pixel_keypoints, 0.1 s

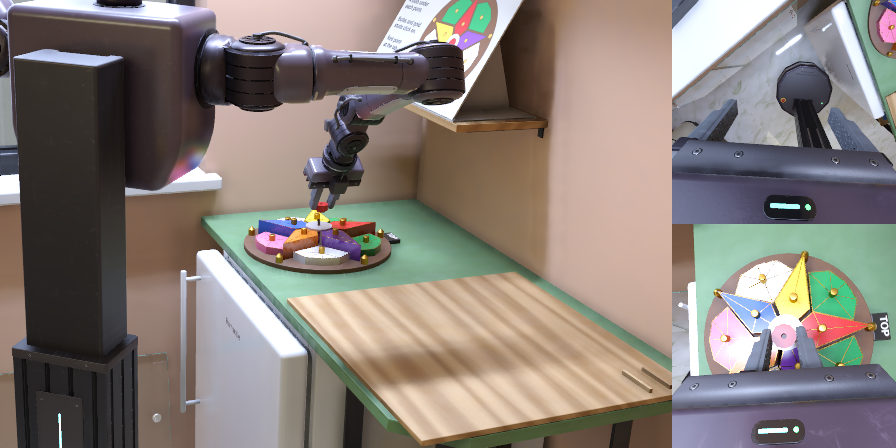R -29 -45 2171, -25 63 74, 92 -7 38, 28. L -475 -336 1999, -5 95 31, 96 13 -24, 110. Base. Camera 755, 5 -95 -32

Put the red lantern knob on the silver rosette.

R498413504479471507488469502 L254148499286245499225236499 B500500500
